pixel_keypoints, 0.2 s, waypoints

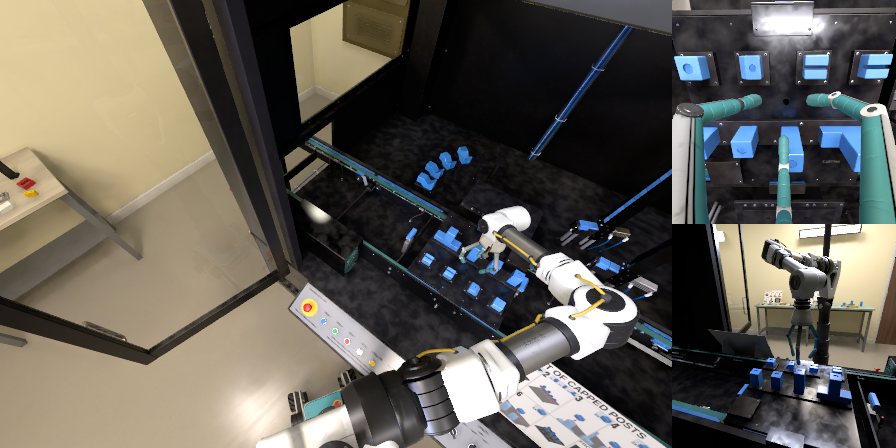R 551 153 1122, 0 57 82, -34 -77 54, 67, tips 0 -40 200, 35 20 199, -34 20 199. Base. Camera 1277, -1 -57 -82

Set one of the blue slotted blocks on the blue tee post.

R631525515626564512612533516i500500500m500500500 B500500500
